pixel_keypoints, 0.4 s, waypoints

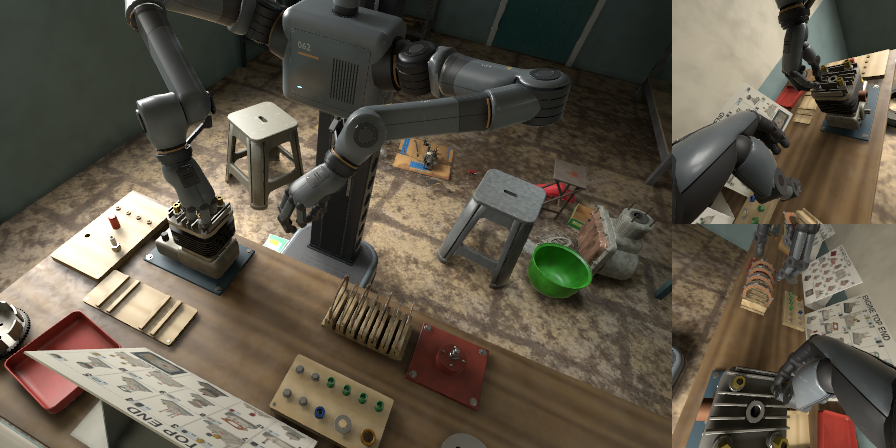R -290 -23 861, -22 54 81, 60 73 -32, 2, tips 18 39 123, 24 53 123, 6 62 125, -13 40 59. L -64 -11 817, -9 68 72, 86 -31 40, 47, tips 17 -15 124, 26 -78 125, 6 -78 125, -13 -40 66. Base. Camera 832, 9 -69 -72

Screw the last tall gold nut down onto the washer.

R352434488366480496364489495t501517494i500495498m500488495r500501498 L470425499483484501451500498t500500500i500499500m500500500r500500499 B500500500
